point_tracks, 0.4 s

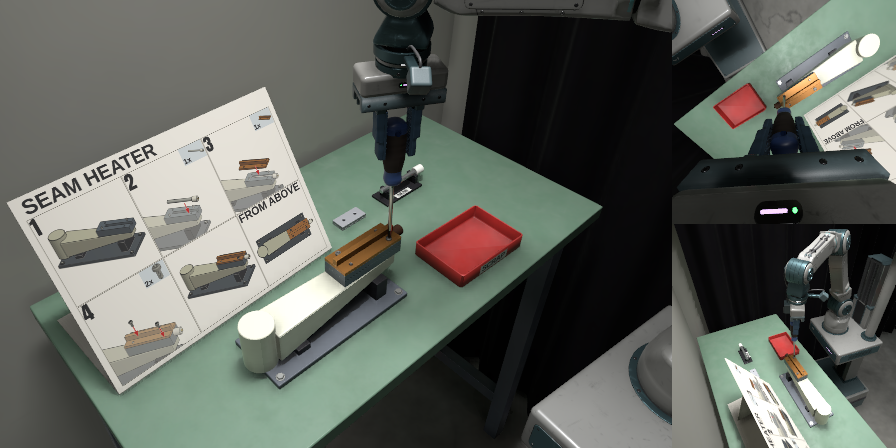R 81 -105 813, 1 76 65, -97 15 -17, 31. Camera 730, -1 -76 -66
0: (399.7, 64.6, 0.734)
1: (412.2, 143.9, 0.817)
2: (376.2, 148.9, 0.809)

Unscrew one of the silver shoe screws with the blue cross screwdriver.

0: (401.0, 65.3, 0.734)
1: (407.1, 152.7, 0.802)
2: (383.2, 141.3, 0.823)
